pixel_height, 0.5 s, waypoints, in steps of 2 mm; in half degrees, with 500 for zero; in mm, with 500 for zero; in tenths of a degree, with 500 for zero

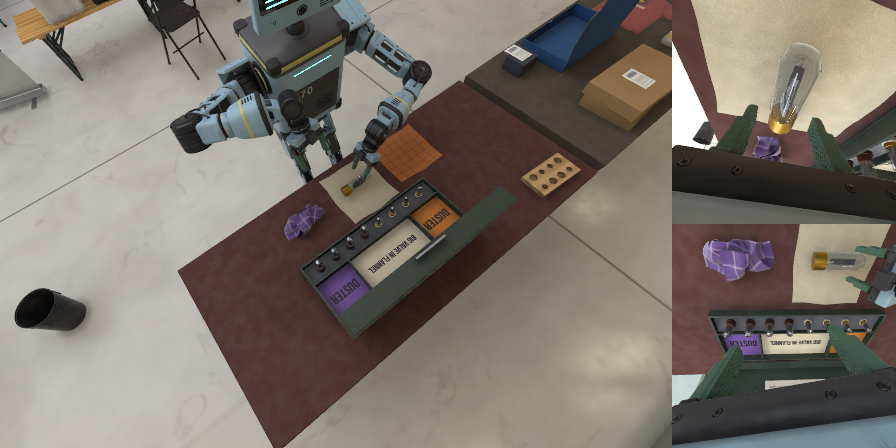R -152 875 706, 21 96 -20, 63 2 78, 100. L 2 1147 832, -36 89 -27, 61 0 -79, 60. Base. Camera 2036, -8 89 45, 100 9 0

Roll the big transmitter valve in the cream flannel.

R315159551504464509488 L360156440523500470490 B500500500
